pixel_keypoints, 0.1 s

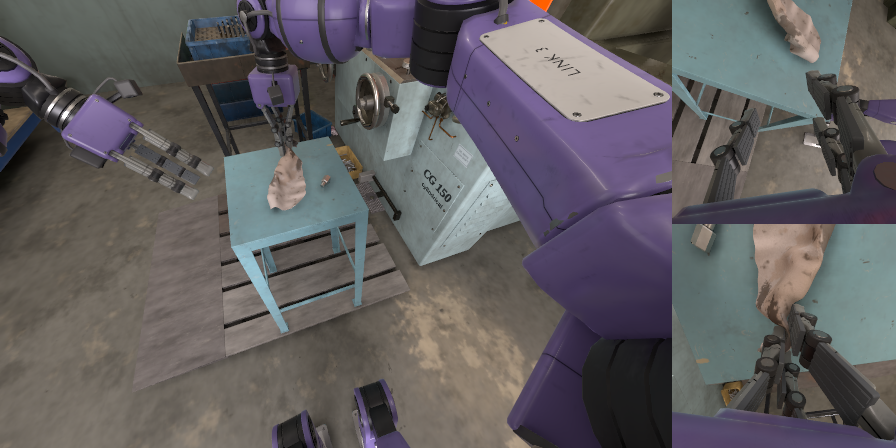R -129 -211 584, 0 66 75, -100 -2 2, 0. L -297 -96 459, 62 43 66, 63 22 -74, 60. Camera 1199, 0 -58 -81

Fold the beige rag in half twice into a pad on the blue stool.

R441303499455378500444378500 L283367474359437488354424486
